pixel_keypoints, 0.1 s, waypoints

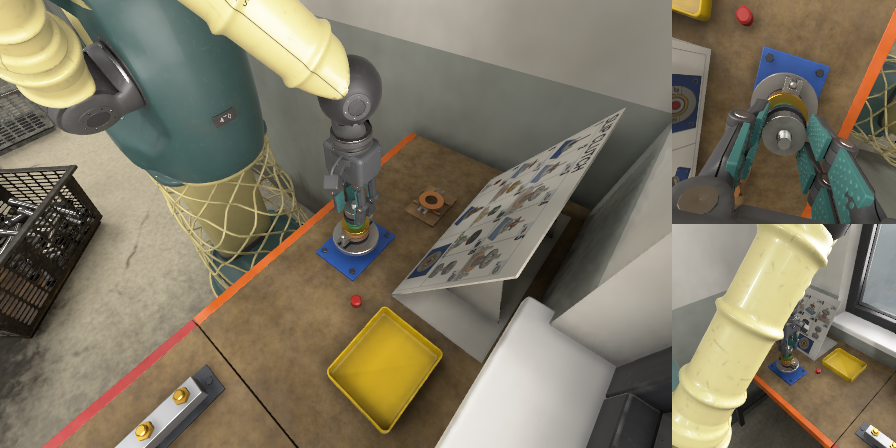R 36 -37 594, 8 61 79, -73 -51 46, 40. Base. Camera 588, -7 -61 -79

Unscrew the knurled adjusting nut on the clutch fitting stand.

R515398500533484493503456506 B501500500
